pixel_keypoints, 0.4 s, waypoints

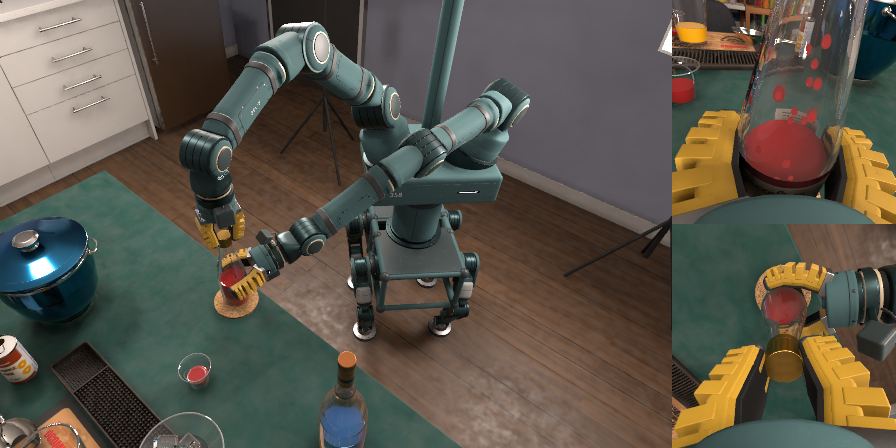R -223 22 919, -2 72 69, 87 -33 37, 22. L -231 120 1009, -85 47 -25, -51 -60 61, 54. Camera 869, 2 -72 -70

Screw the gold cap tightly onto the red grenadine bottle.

R377445500381518504393512497 L442541500388566497399597503
